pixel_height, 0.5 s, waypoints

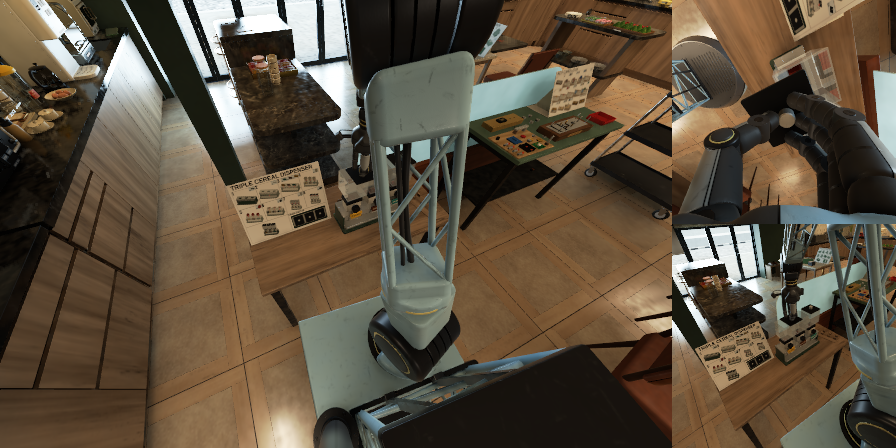R 101 554 671, 0 100 4, 8 -4 100, 19, tips 0 -18 175, 30 12 177, 0 24 179, -30 13 176. Base. Camera 937, 0 80 60, 100 0 0

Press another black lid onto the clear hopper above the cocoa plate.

R391153383501503500485t500505498i500500500m500490497r500500500 B500500500
